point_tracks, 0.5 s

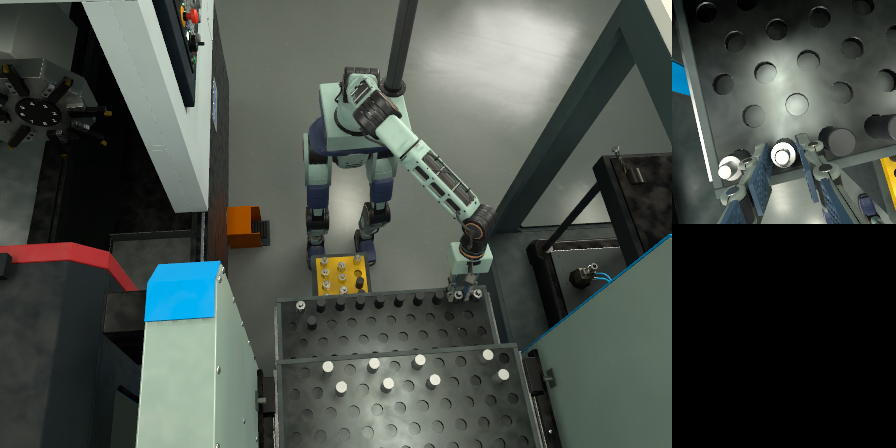R 331 187 1515, -2 68 73, -100 5 -8, 29. Base. Camera 1723, 4 -47 -88
0: (466.0, 264.6, 1.427)
1: (466.5, 291.8, 1.517)
2: (448.7, 293.0, 1.513)
base: (0.000, 0.000, 0.000)

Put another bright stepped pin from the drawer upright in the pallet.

0: (466.1, 264.4, 1.426)
1: (463.9, 291.9, 1.516)
2: (451.5, 292.7, 1.513)
